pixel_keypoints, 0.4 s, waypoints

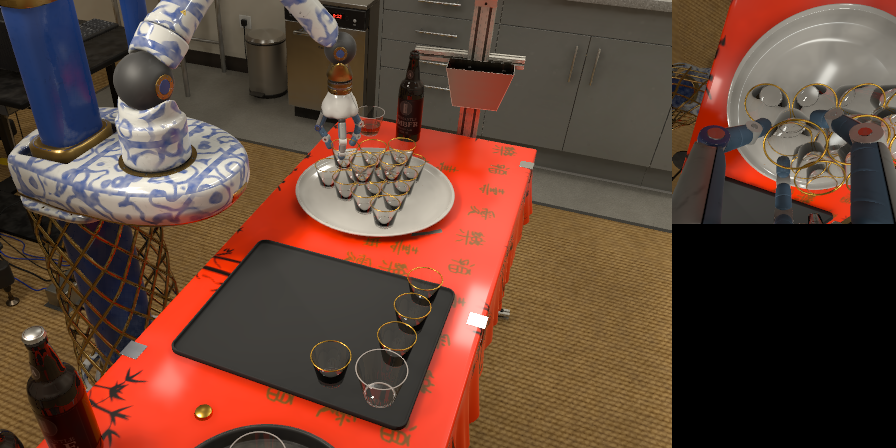R 9 -197 1539, 0 81 58, 92 23 -31, 57, tips 0 -25 145, 37 20 146, -37 20 146. Base. Camera 865, 1 -81 -58

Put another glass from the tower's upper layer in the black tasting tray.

R503281468491346468514353471t500504499i488496497m512495497 B500500500
